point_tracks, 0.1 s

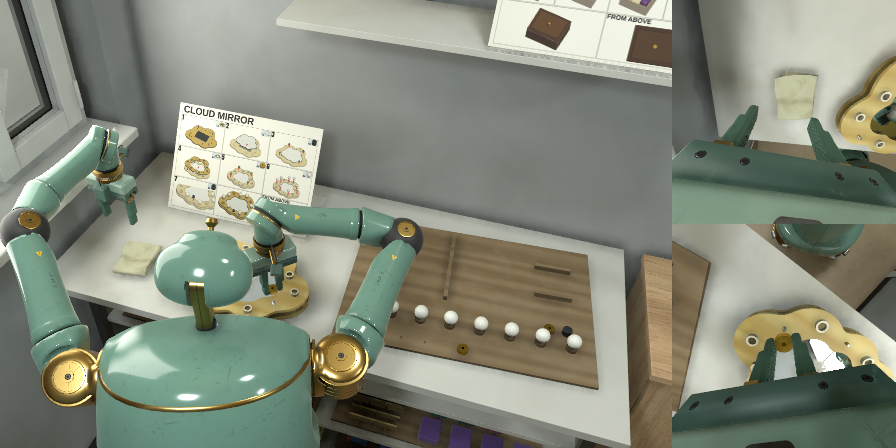R -148 147 1480, -2 77 64, -88 29 -37, 23. L -540 -23 1589, -2 76 65, 92 27 -30, 70. Base. Camera 1163, 2 -76 -65
0: (268.5, 247.9, 1.403)
1: (279.7, 283.0, 1.488)
2: (262.6, 289.1, 1.472)
10: (108.6, 174.9, 1.512)
11: (133.7, 218.7, 1.576)
12: (104.4, 209.2, 1.603)
base: (0.000, 0.000, 0.000)

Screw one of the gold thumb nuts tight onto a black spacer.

0: (268.5, 249.1, 1.405)
1: (275.1, 285.8, 1.486)
2: (267.2, 288.6, 1.479)
10: (108.6, 174.9, 1.512)
11: (133.7, 218.7, 1.576)
12: (104.4, 209.1, 1.603)
